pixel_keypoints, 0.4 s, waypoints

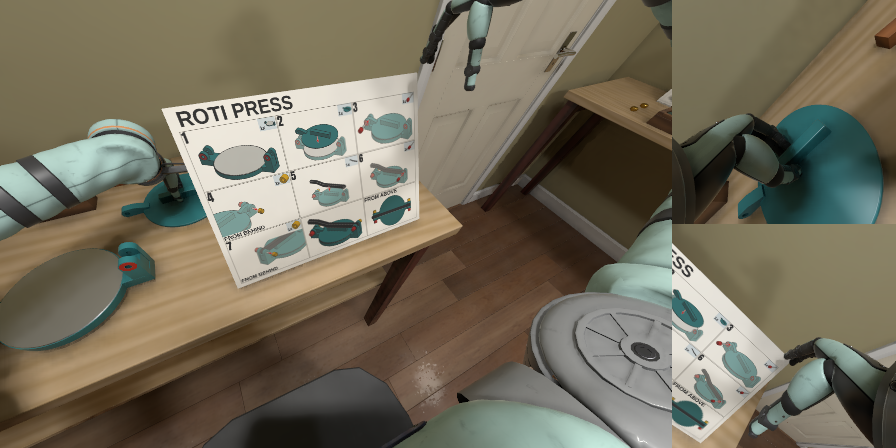R 165 -230 358, -7 61 79, -39 -74 54, 81, tips 13 -10 103, 18 89 104, 3 89 105. L -357 -71 548, -7 61 79, 47 72 -51, 19, tips 12 -23 104, 18 -54 105, 4 -55 105. Base. Camera 438, 7 -61 -79

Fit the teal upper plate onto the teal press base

R657112500633289500589249500 L316385501343456510343448492t502481494i499513496m500507497 B500499500
